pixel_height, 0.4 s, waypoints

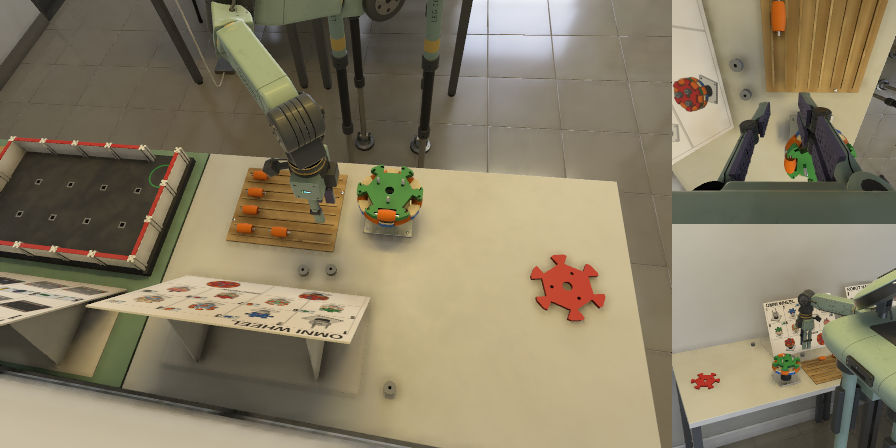R -112 706 423, 1 100 0, 17 0 99, 35. Base. Camera 838, -10 88 47, 99 12 0

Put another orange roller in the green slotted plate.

R275222055500500501500
